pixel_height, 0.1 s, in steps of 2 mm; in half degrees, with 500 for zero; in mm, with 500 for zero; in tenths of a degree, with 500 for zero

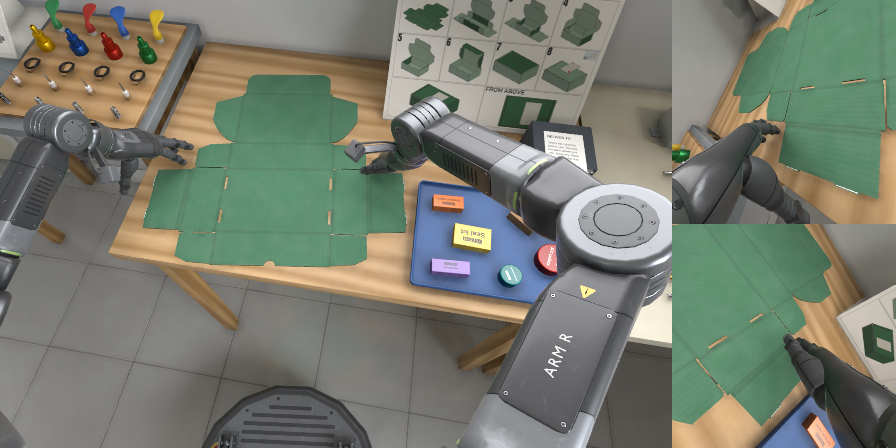R 103 690 412, 10 91 -41, -22 42 88, 30, tips 56 104 74, 27 144 97, 4 153 102, -18 145 97, -39 121 88. L -399 705 481, -20 98 -4, -71 -17 -68, 96, tips 15 12 123, 22 -120 117, 4 -151 105, -14 -123 115, -32 -111 97. Base. Camera 1528, -1 89 46, 100 1 0

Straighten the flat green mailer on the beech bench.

R392200418500500500499t500501499i500500500r500500500l500502497 L150177410500500500500t500500500i500500501m500500500l500500500 B500500500
